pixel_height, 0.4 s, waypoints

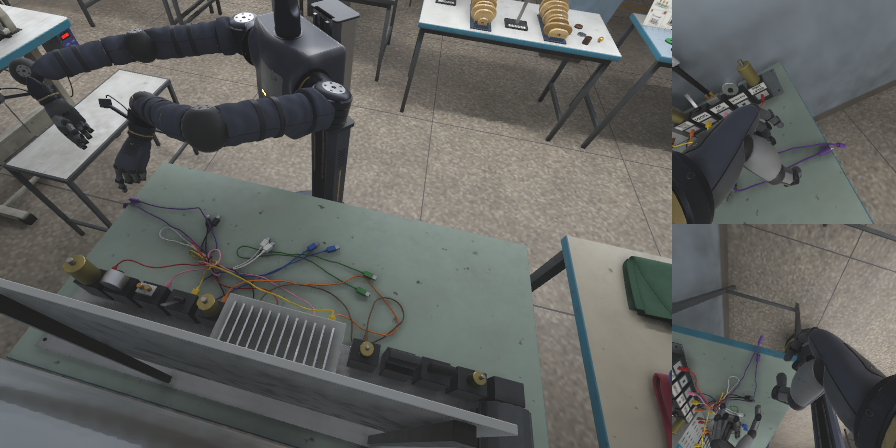R -739 709 762, 73 34 -59, -27 94 21, 10, tips 18 29 107, 18 65 108, 6 43 74, -10 41 66, -22 40 59. L -559 727 649, -25 97 6, 22 0 98, 48, tips 15 -5 123, 15 -92 126, 6 -43 74, -10 -40 66, -21 -39 60. Base. Camera 862, 4 82 57, 100 -5 0

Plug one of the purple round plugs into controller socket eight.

R083143154500500500501t500500499i500501500m500500500r500500500l500500500 L130184094499500501474t502481483i501519482m499500500r500500500l500500500
